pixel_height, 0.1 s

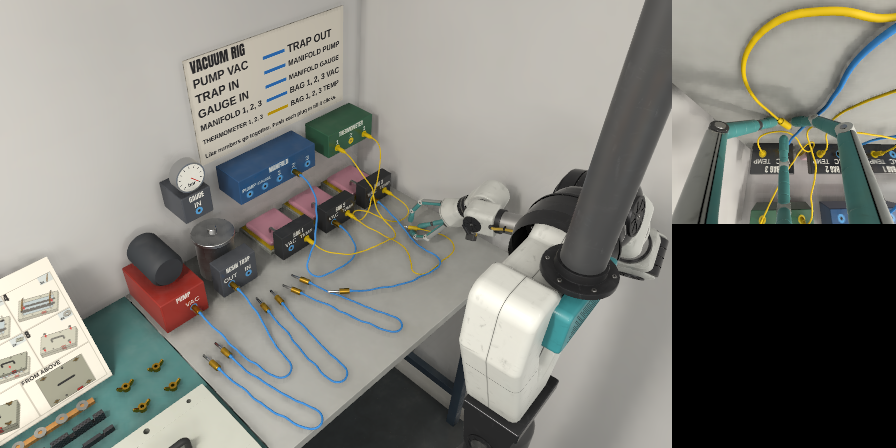R 226 1084 1283, -52 70 48, -85 -36 -40, 25, tips 0 -18 199, 16 10 200, -17 10 200. Base. Camera 1101, 0 64 77, 100 0 0

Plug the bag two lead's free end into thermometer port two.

R414225016500494500504t500495501i501500500m500500500 B500500500
